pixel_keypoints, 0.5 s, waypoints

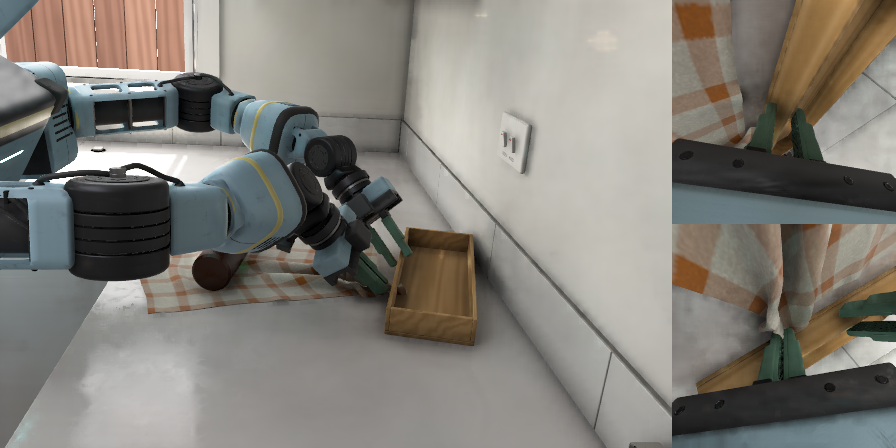R 65 91 989, 62 64 45, 13 -66 74, 2. L 103 51 1067, 54 81 -22, 77 -58 -25, 20. Base. Camera 433, 6 -94 -33

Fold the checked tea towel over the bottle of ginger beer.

R482512502530591505531579501 L532458499581534499565552498
